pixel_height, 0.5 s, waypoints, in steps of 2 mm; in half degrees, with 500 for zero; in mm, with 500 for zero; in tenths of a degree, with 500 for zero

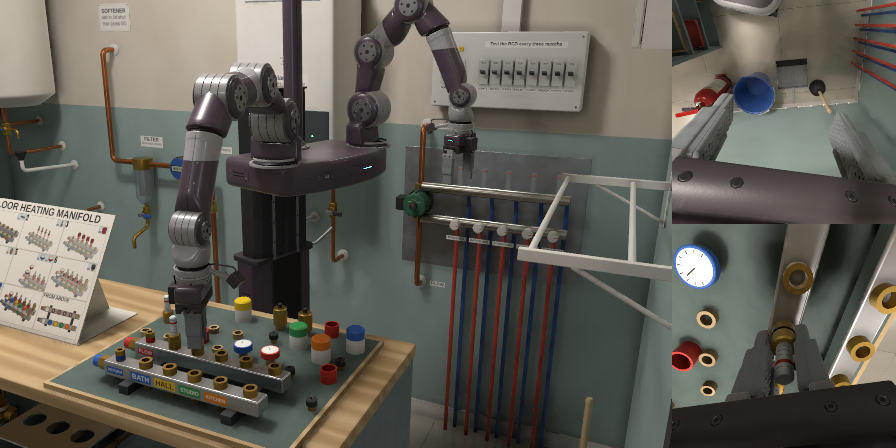R -268 551 1097, 0 100 0, -3 0 -100, 23. L 340 351 1690, 0 100 0, 65 0 76, 94. Base. Camera 1505, 0 28 96, 100 0 0

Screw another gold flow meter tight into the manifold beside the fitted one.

R196338477500634500477 L457176577500500500500 B500500500
